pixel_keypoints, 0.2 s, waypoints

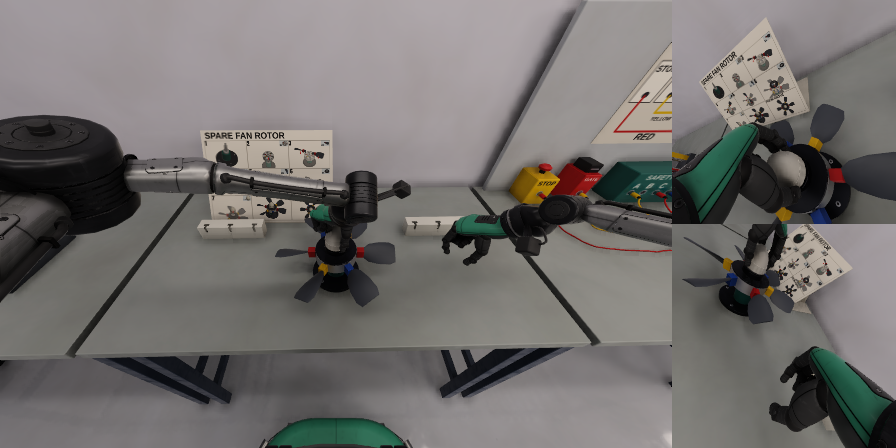R 299 76 553, 0 73 68, -71 -48 52, 20, tips 15 23 124, 16 71 126, 6 44 74, -10 40 66, -21 39 60. L 1 33 544, -2 73 69, 45 62 -64, 45, tips 15 -14 124, 24 -73 125, 6 -74 125, -10 -42 56, -22 -42 51. Base. Head 0 39. Camera 536, 0 -73 -69

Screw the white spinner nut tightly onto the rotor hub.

R640490500t500500499i500500499m500500500r500500500l500500500 L500460500503531507497509494t503464490i498519495m500520493r500501501l501500500 B500500500
